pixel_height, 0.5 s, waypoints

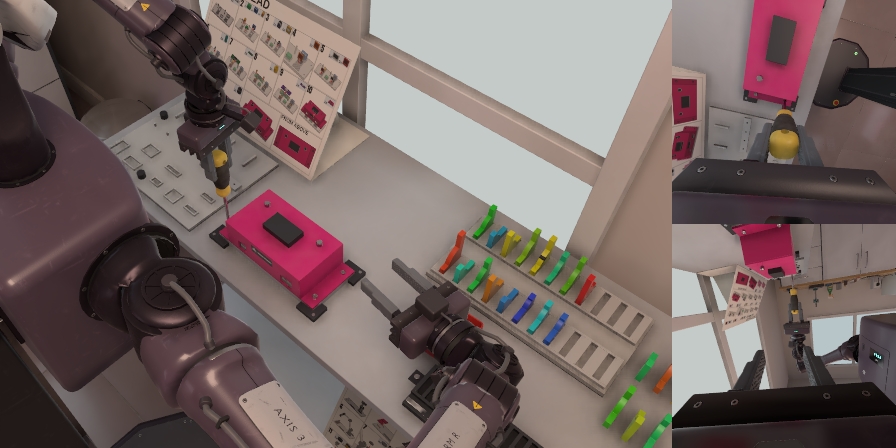R 69 801 553, -62 6 78, -78 -4 -62, 50. L -211 846 824, 0 100 0, -56 0 -83, 31. Base. Camera 1038, 0 77 63, 100 0 0

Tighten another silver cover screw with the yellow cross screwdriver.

R383277237 L218164197500589500469 B500500500
